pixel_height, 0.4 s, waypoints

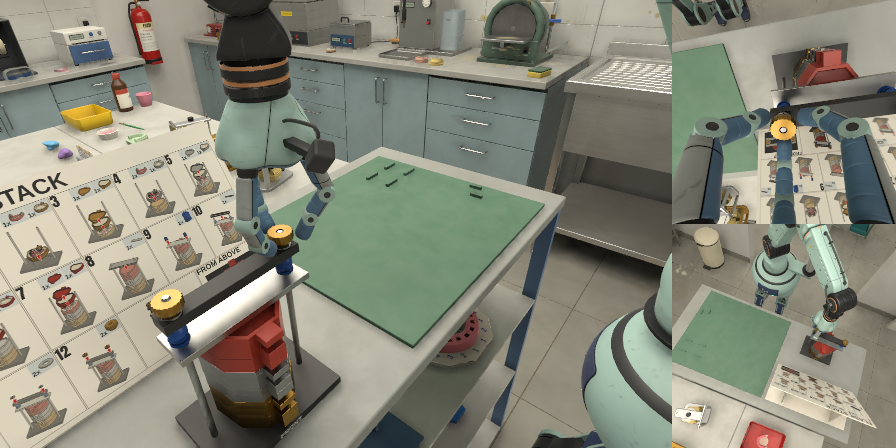R -75 247 382, 0 100 0, -99 0 -15, 34, tips 0 -25 146, 22 12 146, -21 13 147. Base. Camera 476, -3 53 84, 100 5 0

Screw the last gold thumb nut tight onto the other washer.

R278230229500400499501t500501500i500500500m500499500 B500500500
